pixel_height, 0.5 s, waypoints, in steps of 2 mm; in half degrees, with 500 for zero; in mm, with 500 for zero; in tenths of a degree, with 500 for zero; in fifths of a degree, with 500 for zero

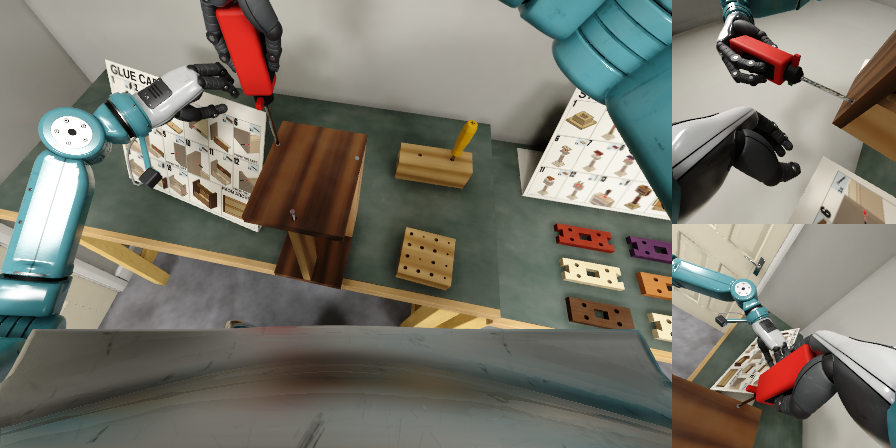R -112 242 369, -2 100 0, -90 -2 43, 34, tips 2 22 122, 23 67 125, 5 75 127. L -196 356 438, 42 65 63, -62 72 -32, 21, tips 15 -29 124, 21 -64 126, 4 -65 125. Base. Head 0 62. Camera 1476, 0 88 47, 100 0 0

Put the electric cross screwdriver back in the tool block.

R255070611500502497485t517544482i497469486m499475491 L225099560500500500501t500501500i500500500m500500500 B500500500
